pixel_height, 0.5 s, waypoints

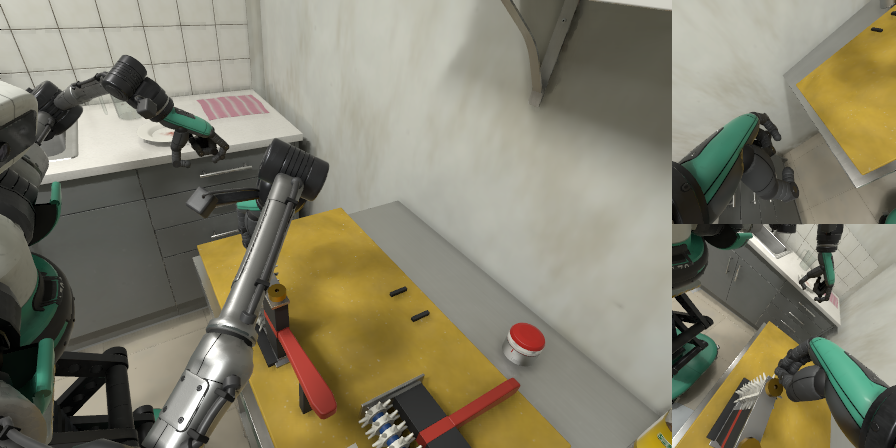R -103 395 454, 0 100 0, -51 0 86, 0, tips 18 53 118, 23 57 126, 6 44 118, -10 43 56, -22 42 51. L -277 404 743, 0 100 0, -87 0 -49, 28, tips 16 -17 107, 16 -77 107, 6 -44 74, -10 -40 66, -22 -39 60. Base. Camera 613, 3 59 81, 100 -6 0

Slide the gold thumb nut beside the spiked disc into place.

R259253218500443499532t497464507i501511500m501525508r500498507l501498506 L201165210500500500499t500500500i500501500m500500500r500500499l500500500 B500500500
